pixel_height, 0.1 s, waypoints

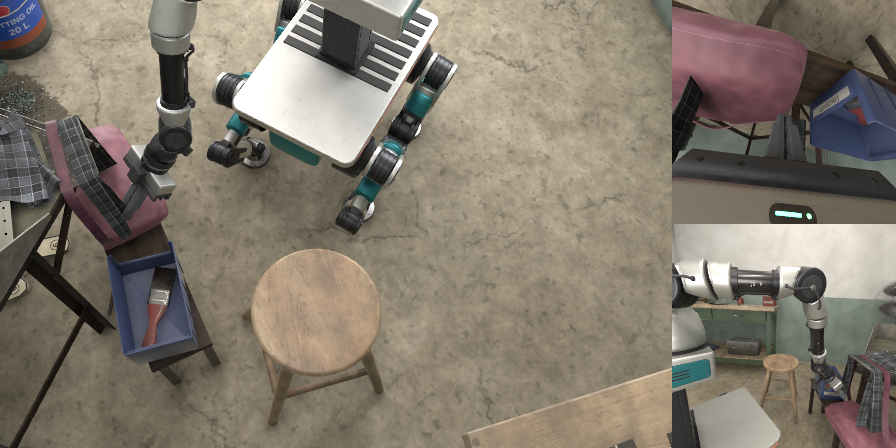R -410 1406 620, -51 77 -38, 60 0 -80, 2. Camera 1525, 5 92 40, 100 -6 0

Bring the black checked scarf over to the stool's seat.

R126202164500499500498
